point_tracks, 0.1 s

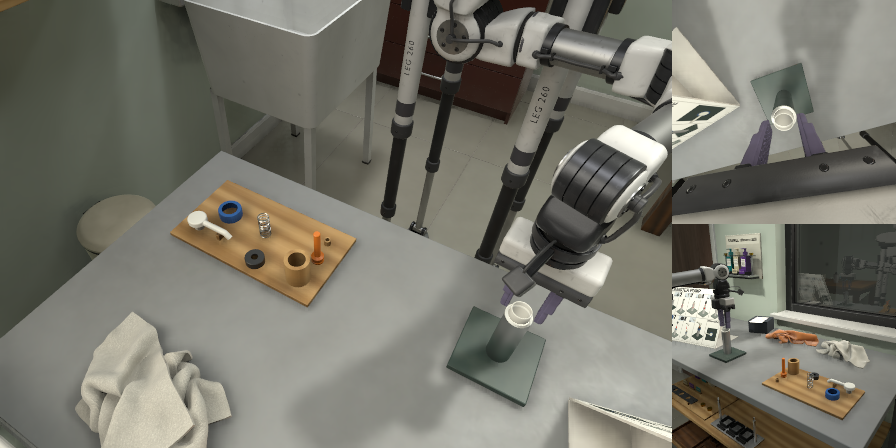R 251 107 616, -1 66 75, -81 -44 38, 36. Base. Camera 678, 1 -66 -75
0: (557.4, 246.9, 0.526)
1: (544.9, 314.3, 0.605)
2: (504.2, 292.8, 0.627)
base: (0.000, 0.000, 0.000)

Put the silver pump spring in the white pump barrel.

0: (558.6, 244.6, 0.523)
1: (546.0, 312.7, 0.602)
2: (505.0, 291.2, 0.624)
